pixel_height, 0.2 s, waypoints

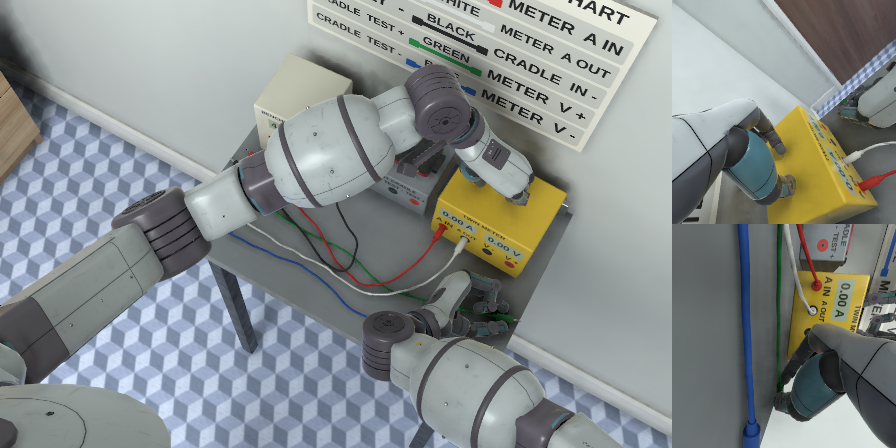R 284 1275 410, 86 49 -13, 18 -5 98, 5, tips 21 40 153, 24 76 155, 9 55 93. L 268 1145 588, 14 96 23, -87 1 49, 20, tips 21 -31 152, 22 -88 154, 9 -54 91. Base. Camera 1290, 0 91 42, 100 0 0

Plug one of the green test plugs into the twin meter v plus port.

R498315009500500500495t501504500i501495500m500500501 L492189133500499501504t501504501i500501501m500500500 B500500500
